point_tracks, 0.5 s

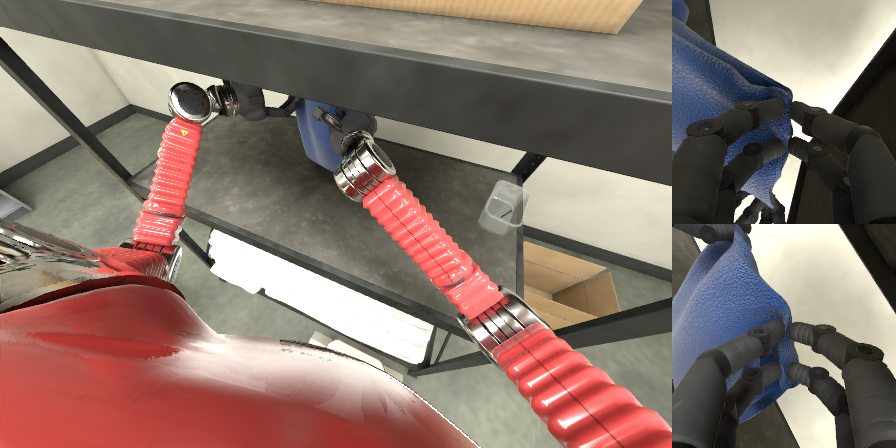R 27 -249 523, -7 -72 70, 57 -60 -56, 0, tips 20 -5 147, 18 11 146, -18 9 144, -18 -8 146. L -103 -324 576, 79 -38 48, -4 -82 -58, 1, tips 16 10 147, 18 -7 144, -18 -5 144, -18 10 147. Head 25 54. Camera 1436, 0 -58 -81
0: (353.7, 136.6, 0.440)
1: (344.4, 115.9, 0.529)
2: (349.8, 108.2, 0.518)
3: (0.020, -0.005, 0.147)
4: (0.018, 0.011, 0.146)
5: (-0.018, 0.009, 0.144)
6: (-0.018, -0.008, 0.146)
10: (245.9, 97.7, 0.519)
11: (292.7, 86.8, 0.570)
12: (293.9, 96.6, 0.582)
13: (0.016, 0.010, 0.147)
14: (0.018, -0.007, 0.144)
15: (-0.018, -0.005, 0.144)
16: (-0.018, 0.010, 0.147)
head: (0.430, 0.950)

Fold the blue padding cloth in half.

0: (336.7, 169.9, 0.441)
1: (325.6, 158.4, 0.547)
2: (330.6, 151.2, 0.540)
3: (0.018, 0.028, 0.124)
4: (0.018, -0.033, 0.114)
5: (-0.018, -0.030, 0.117)
6: (-0.018, 0.033, 0.115)
10: (228.8, 127.5, 0.521)
11: (277.8, 127.2, 0.593)
12: (277.5, 135.4, 0.601)
13: (0.018, -0.023, 0.126)
14: (0.018, 0.031, 0.118)
15: (-0.018, 0.032, 0.117)
16: (-0.018, -0.032, 0.115)
